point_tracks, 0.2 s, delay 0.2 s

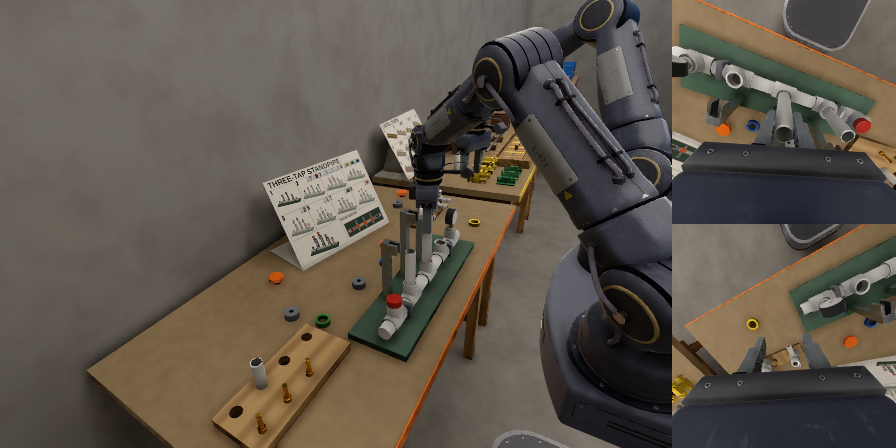R 416 -162 1098, 9 89 45, -81 32 -48, 52. L 235 5 910, 10 89 44, -32 45 -83, 24. Base. Camera 628, -9 -89 -45
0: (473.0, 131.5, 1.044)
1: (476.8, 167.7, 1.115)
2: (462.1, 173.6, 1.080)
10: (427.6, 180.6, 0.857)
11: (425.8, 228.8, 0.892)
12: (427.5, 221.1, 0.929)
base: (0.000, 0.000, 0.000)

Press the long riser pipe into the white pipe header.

10: (427.8, 184.5, 0.862)
11: (426.2, 231.4, 0.901)
12: (427.5, 225.3, 0.929)
